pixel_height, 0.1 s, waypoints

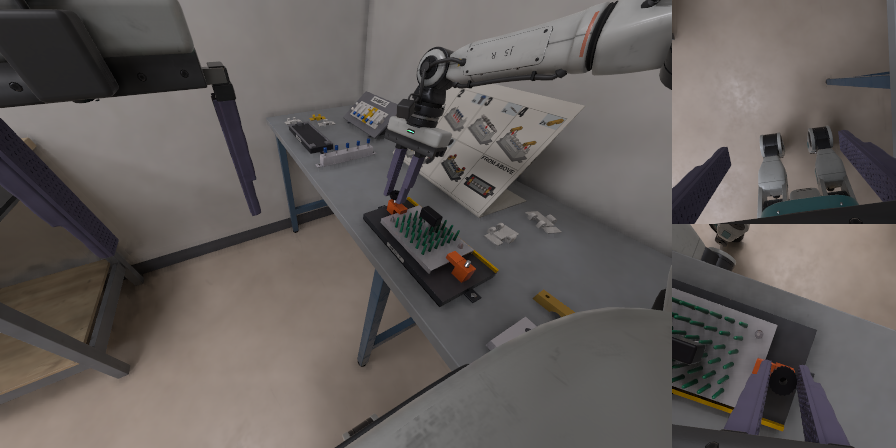R 147 326 458, -16 98 -13, -61 0 80, 31. L -159 156 175, 0 100 0, 90 0 44, 128. Base. Head -26 43. Camera 404, 0 68 73, 100 0 0

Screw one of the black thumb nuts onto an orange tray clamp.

R395193080500482501469 L183219249 B501500500 E501500
